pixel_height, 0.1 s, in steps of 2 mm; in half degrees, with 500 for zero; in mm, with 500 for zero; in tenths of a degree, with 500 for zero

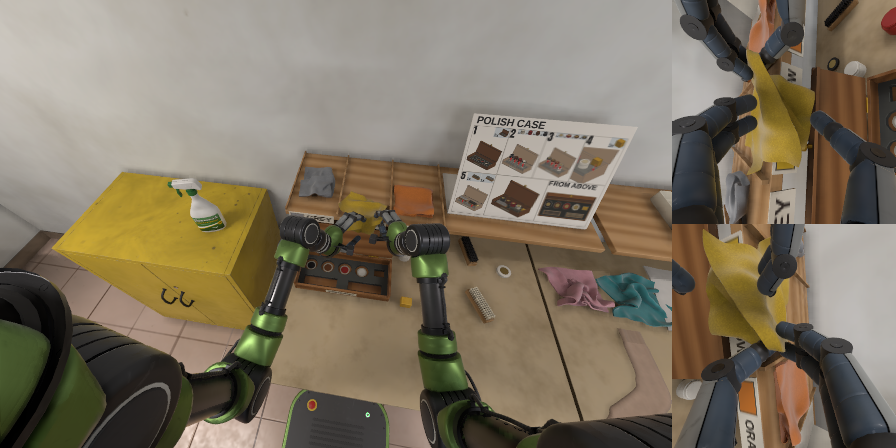R 135 635 496, -27 34 90, 6 -93 37, 0, tips 0 -10 146, 12 1 147, -12 1 147. L 68 668 475, 71 34 61, -7 90 -43, 52, tips 0 35 145, 12 -34 146, -12 -34 147. Base. Camera 1811, 0 80 59, 100 0 0

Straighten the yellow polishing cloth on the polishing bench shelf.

Rt500512495i500491496m500491496 L360225574498504498501t500500500i500500500m500500500 B500500500
